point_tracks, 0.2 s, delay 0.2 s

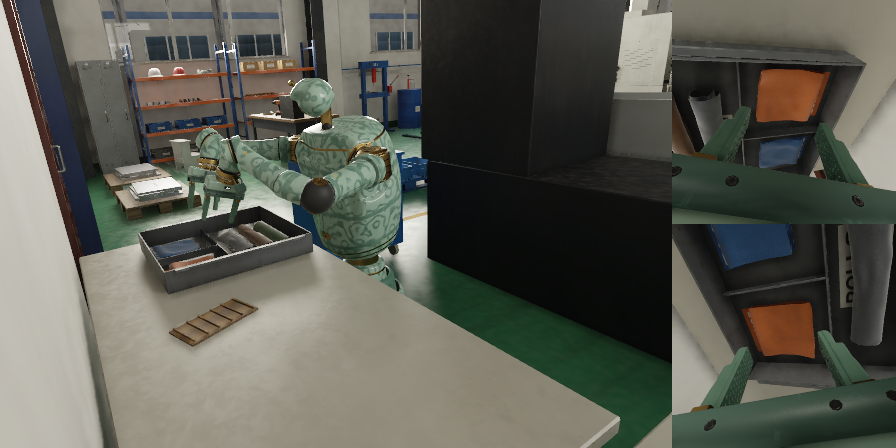R -437 -61 1457, -13 99 6, 82 8 56, 71. L -351 -20 1315, -31 88 37, -87 -10 -49, 70. Base. Camera 570, -7 -94 -32
0: (206.6, 168.3, 1.450)
1: (188.4, 203.1, 1.431)
2: (215.7, 205.9, 1.482)
10: (225.8, 179.3, 1.271)
11: (201.8, 214.6, 1.293)
12: (231.9, 217.8, 1.337)
base: (0.000, 0.000, 0.000)

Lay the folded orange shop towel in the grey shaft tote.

0: (209.4, 153.5, 1.482)
1: (192.1, 187.5, 1.460)
2: (218.6, 190.7, 1.511)
10: (236.9, 164.6, 1.257)
11: (212.6, 201.0, 1.276)
12: (242.6, 204.3, 1.322)
